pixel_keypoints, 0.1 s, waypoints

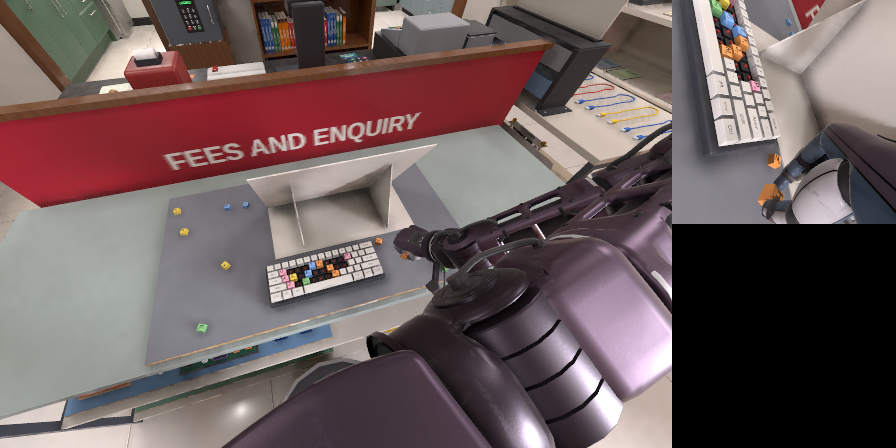R 171 74 607, 17 40 90, -76 -53 38, 3, tips 13 28 105, 13 52 106, 6 37 54, -8 35 49, -18 34 44. Base. Head -34 54. Camera 625, 0 -58 -81

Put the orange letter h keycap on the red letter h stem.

R560522489557547500551543492t501509497i502490497m500500501r500499501l500500500 B500501500 E502500
